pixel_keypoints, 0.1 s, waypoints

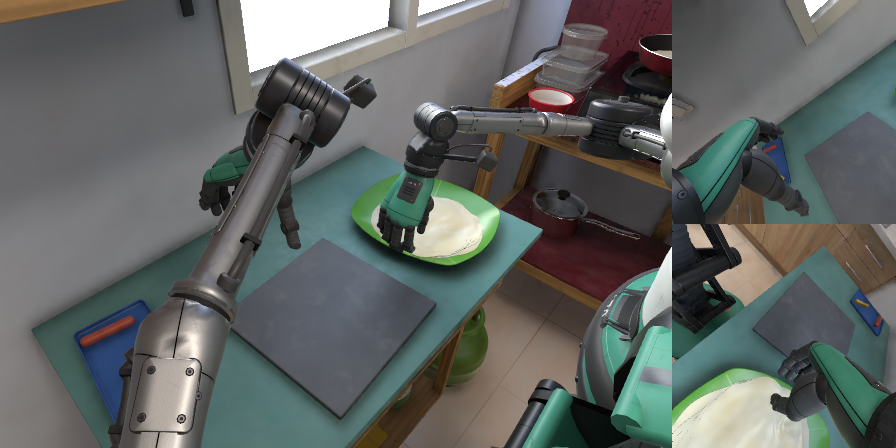R 149 24 814, 19 56 81, -58 73 -37, 29, tips 15 26 124, 21 69 125, 4 70 125, -13 69 122, -28 71 109. L -95 -6 555, 0 76 64, 74 43 -51, 96, tips 15 12 123, 21 -106 124, 4 -106 125, -13 -107 122, -28 -104 102. Base. Camera 611, 0 -76 -65

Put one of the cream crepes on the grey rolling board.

R573466497582509497571534501t501509498i500496499m500500500r500499500l500497500 L414367501 B501500500
